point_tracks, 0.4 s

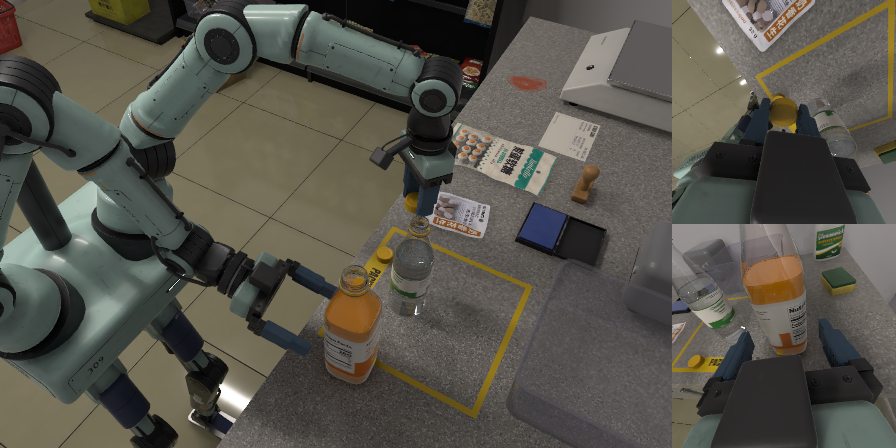R -29 143 812, 88 48 -2, -39 69 -61, 94. L 140 -41 915, 0 67 74, 35 69 -63, 39. Camera 793, 0 -67 -75
0: (245.9, 279.5, 0.814)
1: (330.3, 288.6, 0.847)
2: (299.4, 349.1, 0.778)
10: (426.3, 143.8, 0.826)
11: (425.2, 210.7, 0.896)
12: (409.6, 187.5, 0.933)

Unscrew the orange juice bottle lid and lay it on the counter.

0: (231.1, 274.4, 0.821)
1: (315.5, 283.8, 0.853)
2: (283.3, 343.3, 0.784)
10: (430.1, 188.1, 0.909)
11: (422.5, 244.7, 0.981)
12: (420.4, 224.7, 1.014)
